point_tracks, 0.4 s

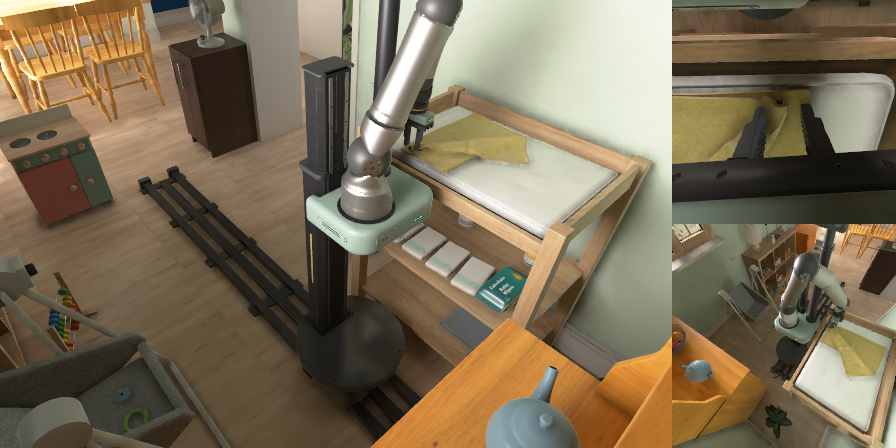R 251 -265 1485, -1 76 65, -71 -46 53, 32. Base. Camera 1689, 1 -76 -65
0: (415.5, 109.0, 1.407)
1: (417.4, 145.6, 1.471)
2: (404.8, 139.7, 1.499)
base: (0.000, 0.000, 0.000)

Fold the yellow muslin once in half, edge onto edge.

0: (415.9, 107.0, 1.402)
1: (417.8, 143.8, 1.466)
2: (405.1, 137.9, 1.494)
